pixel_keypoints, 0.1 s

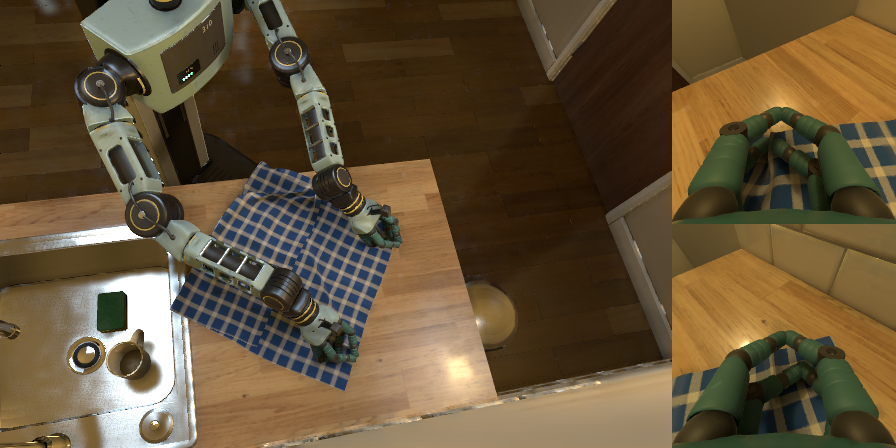R 25 279 1094, 61 67 43, -57 74 -36, 0, tips 19 -3 131, 19 6 133, -19 20 129, -19 13 122. L 131 44 1205, 63 61 48, -46 79 -41, 0, tips 19 2 131, 19 -7 132, -19 -22 129, -19 -7 126. Camera 2048, 11 -39 -92

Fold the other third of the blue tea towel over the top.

R480635489516676496509691494t500482499i500511496m500503501r500470508 L523479500t500470477i500544462m500536480r500472473
